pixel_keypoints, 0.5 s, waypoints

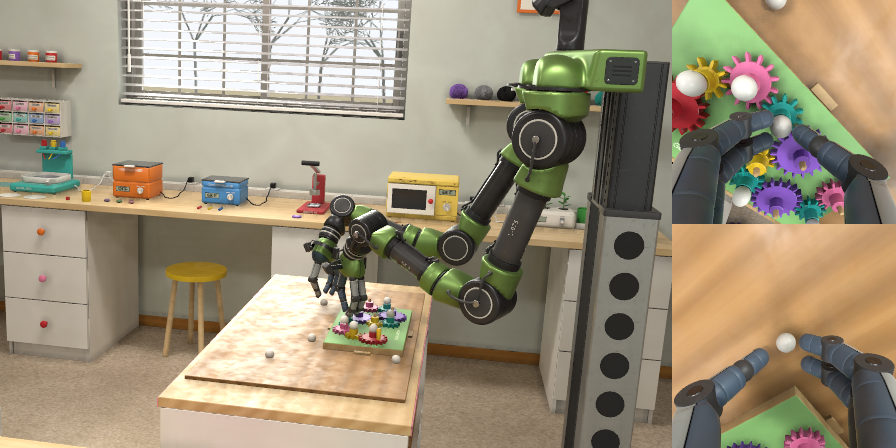R -35 190 2195, -5 98 19, 64 -12 76, 28, tips 0 -23 146, 12 22 146, -12 22 147. L 33 216 1970, -5 98 20, -51 -20 84, 17, tips 0 17 145, 12 -18 146, -12 -17 146. Base. Camera 1434, 4 -98 -20

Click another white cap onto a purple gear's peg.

R489537500482600501491595498t500500500i500501500m500500500 L495551479490617482496625475t500506501i500496500m500495500 B500500500
